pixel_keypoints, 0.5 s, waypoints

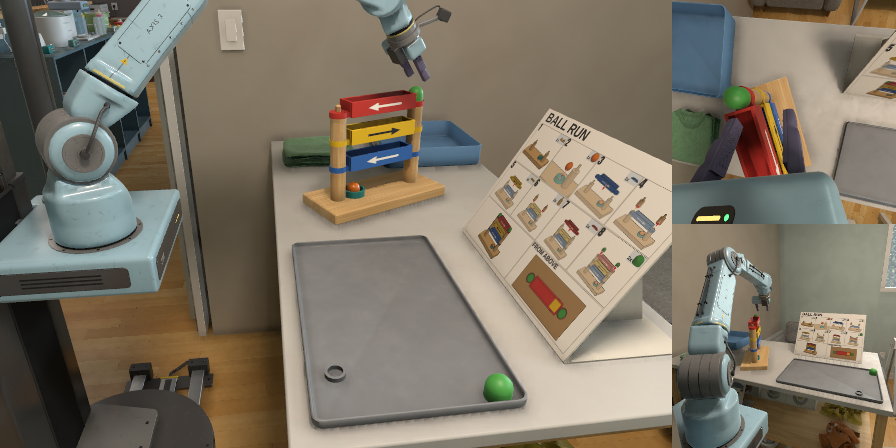R 189 -325 1088, 50 64 59, 45 39 -80, 50. Base. Camera 496, 0 -90 -44

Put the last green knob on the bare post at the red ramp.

R580238329594322339612335326 B500500500
